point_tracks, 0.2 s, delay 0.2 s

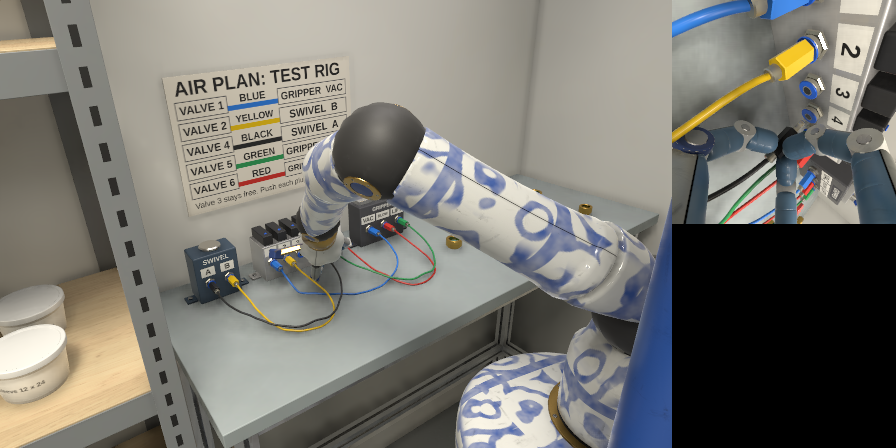R -29 68 1029, 0 30 95, 23 -93 29, 8, tips 0 -14 133, 7 4 129, -11 9 133. Base. Camera 532, -5 -91 -41
0: (319.8, 239.5, 0.914)
1: (320.0, 260.8, 1.025)
2: (323.2, 248.4, 1.033)
3: (0.000, -0.014, 0.133)
4: (0.007, 0.004, 0.129)
5: (-0.011, 0.009, 0.133)
base: (0.000, 0.000, 0.000)

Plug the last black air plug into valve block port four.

0: (317.6, 237.5, 0.924)
1: (316.9, 258.1, 1.035)
2: (319.7, 246.7, 1.042)
3: (0.000, -0.013, 0.131)
4: (0.009, 0.005, 0.131)
5: (-0.009, 0.005, 0.131)
